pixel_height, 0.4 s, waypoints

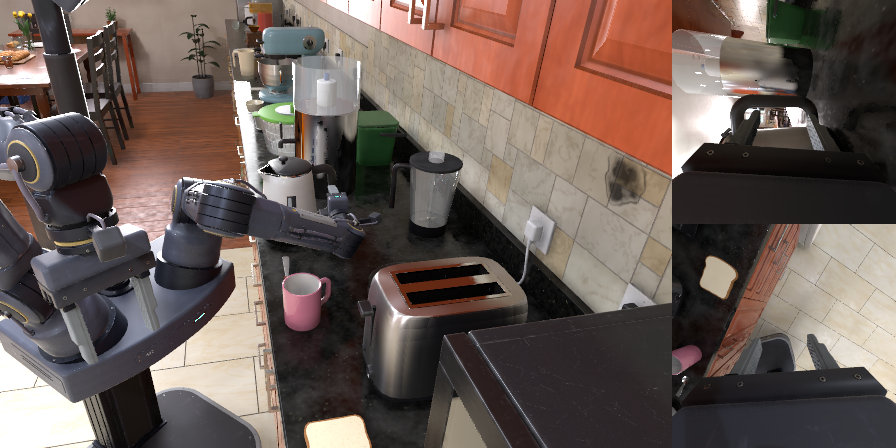R -247 402 432, 13 98 -12, -68 0 -74, 66. L 3 581 1140, -14 9 99, 4 100 -9, 66. Camera 685, 1 49 87, 100 -2 0

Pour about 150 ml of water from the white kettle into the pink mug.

R120334283 L326199109510488505500
